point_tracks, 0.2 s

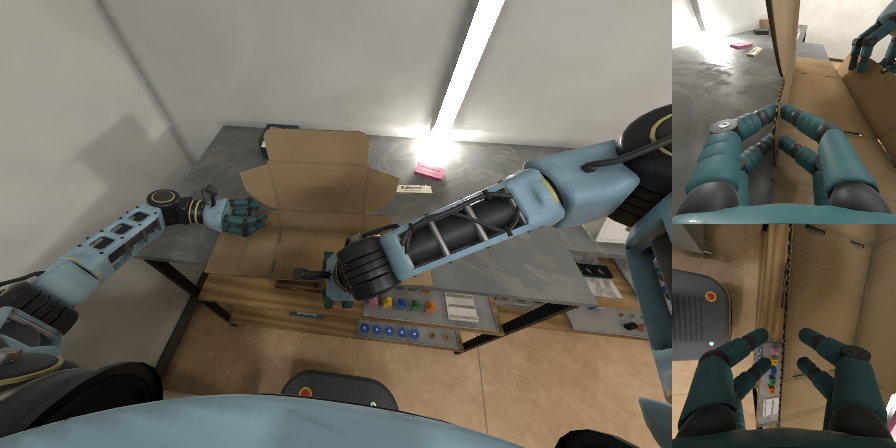R -5 122 510, -21 30 93, -1 -95 31, 31, tips 19 -24 131, 19 23 131, -19 23 131, -19 -23 131. L -197 -12 624, 96 13 25, 7 75 -66, 0, tips 18 2 131, 19 -11 130, -19 -13 131, -19 0 127. Base. Head 7 53. Camera 535, 0 -60 -80
0: (347.2, 274.0, 0.399)
1: (333.0, 291.9, 0.502)
2: (332.9, 267.9, 0.518)
3: (0.019, -0.024, 0.131)
4: (0.019, 0.023, 0.131)
5: (-0.019, 0.023, 0.131)
6: (-0.019, -0.023, 0.131)
10: (210.8, 212.4, 0.594)
11: (259.8, 221.4, 0.617)
12: (260.9, 215.8, 0.630)
13: (0.018, 0.002, 0.131)
14: (0.019, -0.011, 0.130)
15: (-0.019, -0.013, 0.131)
16: (-0.019, 0.000, 0.127)
base: (0.000, 0.000, 0.000)
head: (0.122, 0.919)

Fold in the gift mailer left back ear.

0: (347.3, 274.1, 0.399)
1: (333.1, 290.5, 0.504)
2: (333.0, 269.3, 0.517)
3: (0.019, -0.019, 0.131)
4: (0.019, 0.018, 0.131)
5: (-0.019, 0.019, 0.131)
6: (-0.019, -0.019, 0.131)
10: (211.0, 212.5, 0.595)
11: (260.0, 221.6, 0.618)
12: (261.1, 216.0, 0.631)
13: (0.018, -0.010, 0.125)
14: (0.019, 0.015, 0.115)
15: (-0.019, 0.005, 0.122)
16: (-0.019, -0.022, 0.110)
